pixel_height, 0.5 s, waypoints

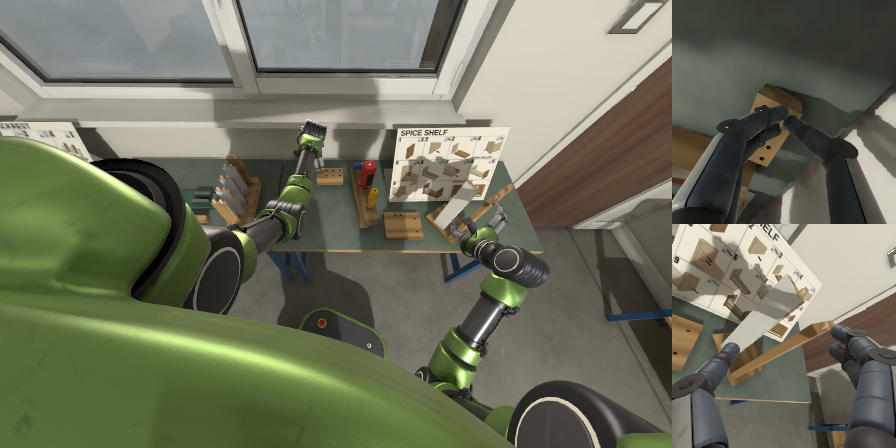R 416 579 337, 37 32 87, 67 -75 -1, 100, tips 0 -59 146, 12 58 146, -12 57 146. L -79 760 690, 9 99 -6, -36 9 93, 0, tips 0 8 144, 12 -3 145, -12 -9 146. Base. Camera 831, 0 88 47, 100 0 0

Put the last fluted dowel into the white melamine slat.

R474215252500500500501t500500500i500500500m500500500 L343149217503534502500t500497499i500500500m500505498 B500500500
